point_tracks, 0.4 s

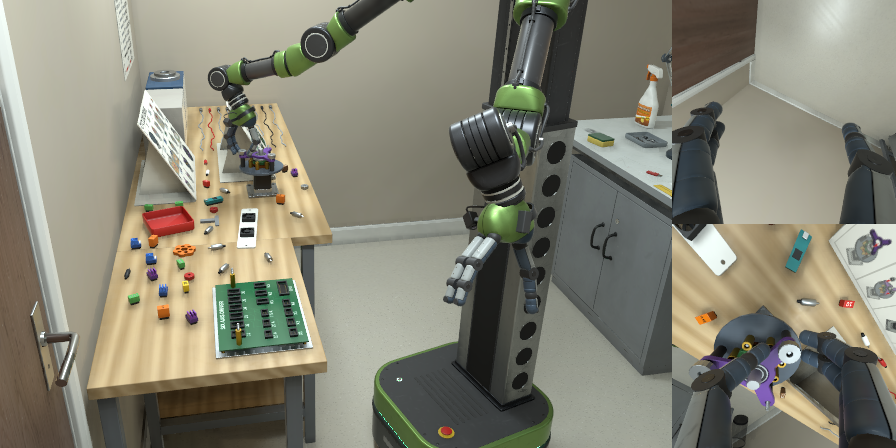R -298 -235 2106, -6 88 47, -89 -26 37, 32, tips 0 -24 145, 12 25 147, -12 26 146. L 234 111 967, -16 99 -3, 87 15 47, 126, tips 0 75 145, 12 -74 147, -12 -74 147. Base. Camera 1654, 1 -90 -43
0: (241.7, 113.5, 2.049)
1: (248.8, 151.3, 2.096)
2: (235.0, 147.7, 2.115)
3: (0.000, -0.024, 0.145)
4: (0.012, 0.025, 0.147)
5: (-0.012, 0.026, 0.146)
10: (506.5, 217.7, 0.971)
11: (530.7, 303.1, 1.001)
12: (455.3, 293.4, 0.933)
13: (0.000, 0.075, 0.145)
14: (0.012, -0.074, 0.147)
15: (-0.012, -0.074, 0.147)
base: (0.000, 0.000, 0.000)

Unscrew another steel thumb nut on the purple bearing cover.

0: (239.8, 114.0, 2.047)
1: (243.6, 153.0, 2.084)
2: (239.0, 146.5, 2.128)
3: (0.000, -0.027, 0.146)
5: (-0.012, 0.025, 0.146)
10: (505.4, 215.3, 0.972)
11: (529.8, 300.7, 1.003)
12: (454.3, 290.8, 0.934)
base: (0.001, 0.000, -0.003)
